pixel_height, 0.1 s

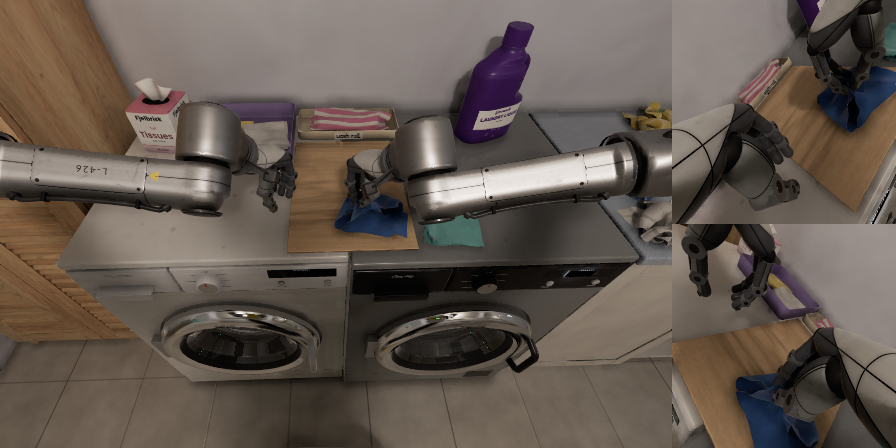R 52 471 471, -2 100 4, -49 -5 87, 0, tips 18 47 132, 25 61 134, 7 60 134, -11 57 131. L -112 455 462, -1 100 0, -38 -1 -92, 29, tips 15 -28 134, 25 -73 135, 7 -73 135, -11 -74 131. Base. Head 0 49. Camera 552, 0 76 66, 100 0 0

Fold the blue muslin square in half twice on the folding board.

R362193092500499500500t501512495i499491497m500496498r500500500 L278198097500500500501t500500500i500500500m500500500r500500500 B500500500
